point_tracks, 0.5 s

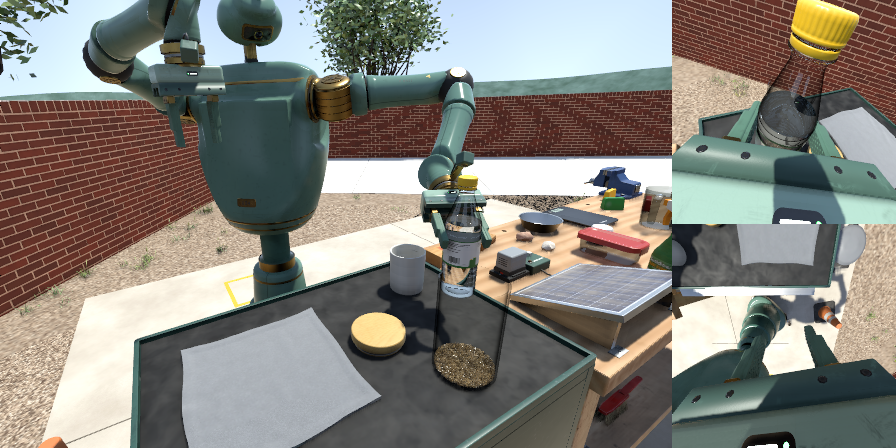R -252 -157 610, 4 94 35, -75 26 -61, 56. L 222 27 574, -3 66 -75, -100 2 6, 60. Camera 420, -4 -94 -35
0: (184.8, 65.3, 0.568)
1: (217.6, 135.3, 0.633)
2: (176.3, 139.5, 0.587)
10: (447.7, 197.3, 0.664)
11: (440.1, 239.3, 0.576)
12: (487.4, 238.4, 0.572)

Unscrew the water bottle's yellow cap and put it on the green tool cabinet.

0: (190.6, 81.5, 0.551)
1: (223.2, 151.8, 0.616)
2: (181.0, 157.2, 0.570)
10: (390.8, 196.5, 0.682)
11: (366.9, 235.3, 0.600)
12: (409.5, 237.1, 0.586)
